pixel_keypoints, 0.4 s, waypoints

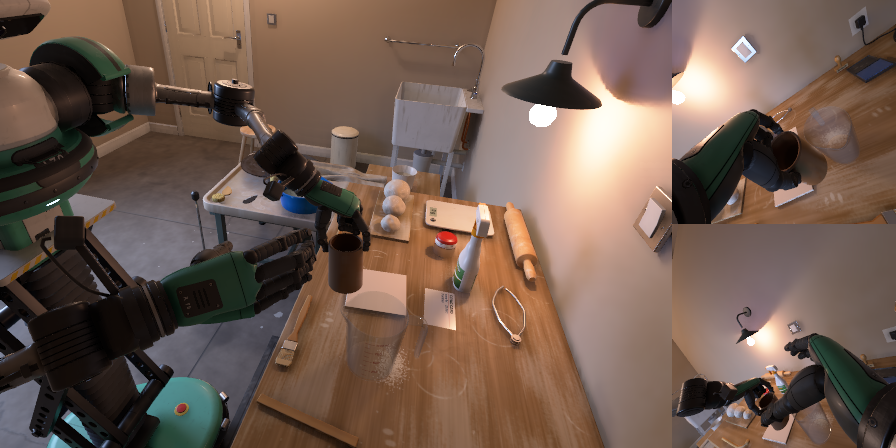R -94 25 488, 30 -32 90, 93 -11 -35, 96, tips 15 -12 123, 21 106 124, 4 106 125, -13 107 122, -28 104 102. L 18 42 741, 13 85 52, -98 3 18, 41, tips 15 -9 125, 16 -85 126, 6 -45 62, -10 -42 56, -22 -41 51. Camera 684, 6 -83 -55

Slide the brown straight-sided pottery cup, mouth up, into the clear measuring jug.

R370593499 L524449411520539414545542404t502472496i502528496m500500500r499499500l500500500
